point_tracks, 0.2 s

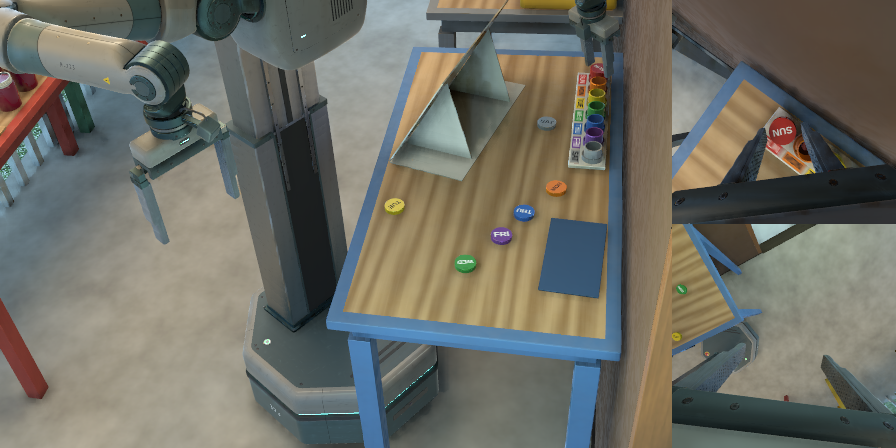R -219 -20 1394, 11 73 67, -73 52 -44, 128. L 675 -405 2262, 31 61 73, 50 54 -67, 58. Base. Camera 1356, -11 -73 -67
0: (179.0, 150.8, 1.313)
1: (233.1, 187.1, 1.426)
2: (158.0, 235.1, 1.361)
10: (593.7, 28.6, 2.175)
11: (609.2, 71.3, 2.236)
12: (587.7, 58.5, 2.289)
base: (0.000, 0.000, 0.000)

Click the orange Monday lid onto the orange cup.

0: (178.7, 150.8, 1.313)
1: (232.9, 187.0, 1.427)
2: (157.8, 235.1, 1.361)
10: (591.8, 24.7, 2.144)
11: (607.5, 68.1, 2.204)
12: (585.8, 55.2, 2.257)
